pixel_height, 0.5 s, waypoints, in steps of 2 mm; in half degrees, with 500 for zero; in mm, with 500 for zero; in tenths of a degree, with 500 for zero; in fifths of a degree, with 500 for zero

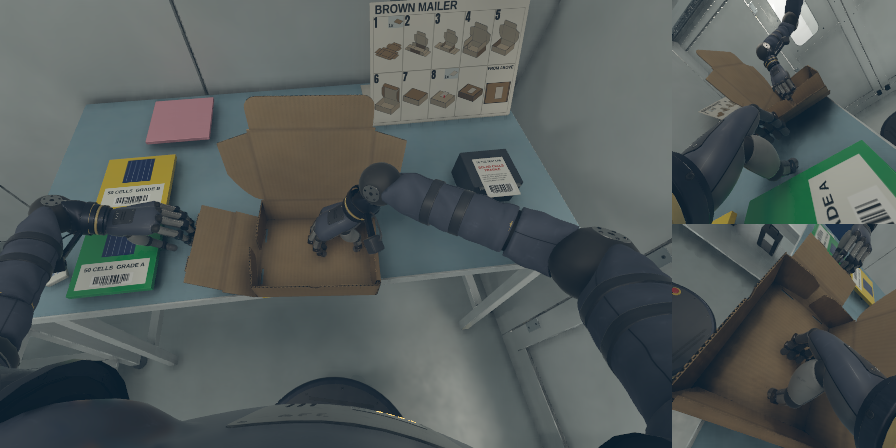R 7 651 338, 18 98 0, -98 18 0, 58, tips 15 10 124, 21 84 126, 4 83 126, -13 84 121, -27 85 109. L -339 634 344, 50 86 4, -86 50 -8, 40, tips 15 -19 124, 21 -74 126, 4 -75 126, -12 -75 122, -27 -76 109. Base. Head 7 58. Camera 1475, 0 85 53, 100 0 0

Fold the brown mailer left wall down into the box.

R339250407499500497505t500500500i501512499m500500500r500500500l500500500 L205231442501500487501t500500500l500500500 B500500500
